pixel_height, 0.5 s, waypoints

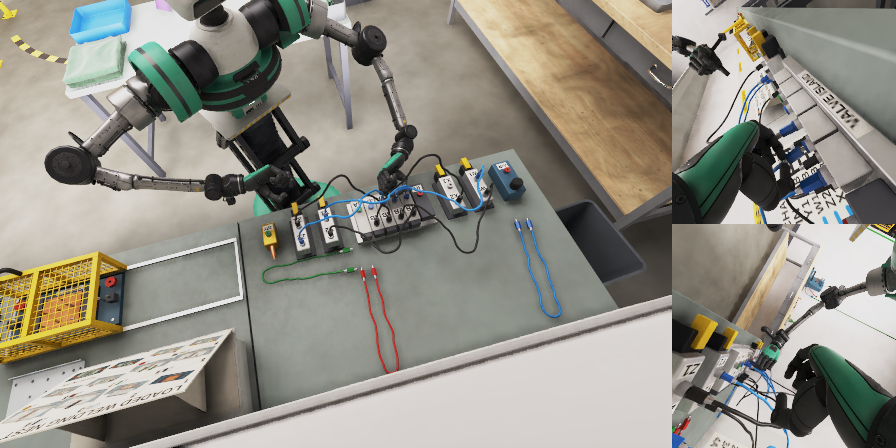R -214 811 532, 87 26 -42, 43 0 90, 12, tips 17 28 107, 17 66 108, 6 43 74, -10 40 66, -21 39 59. L 114 887 541, 29 14 -95, 95 0 30, 0, tips 18 -36 107, 19 -56 108, 7 -43 74, -10 -40 66, -21 -39 60. Base. Camera 992, -8 89 45, 100 9 0

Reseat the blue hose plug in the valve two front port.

R290190181500500500499t500500500i500500501m500500500r500500500l500500500 L397196104500500500500t502482489i503515490m500500495r500500495l501499495 B500500500
